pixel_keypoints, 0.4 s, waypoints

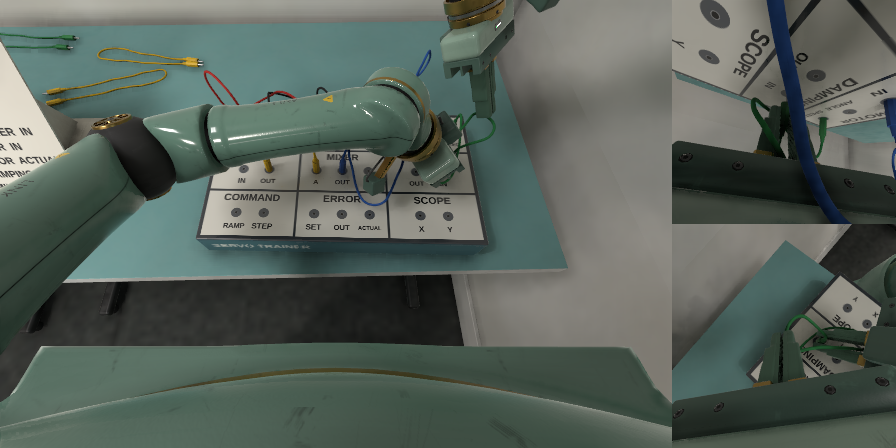R 224 -175 443, 40 70 60, -61 69 -39, 2. L 184 -104 491, 61 8 79, -37 -85 37, 11. Base. Head 0 66. Camera 503, 0 -40 -91

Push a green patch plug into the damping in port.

R639192500649320498645330502 L579379521604404513609417521 B500500500
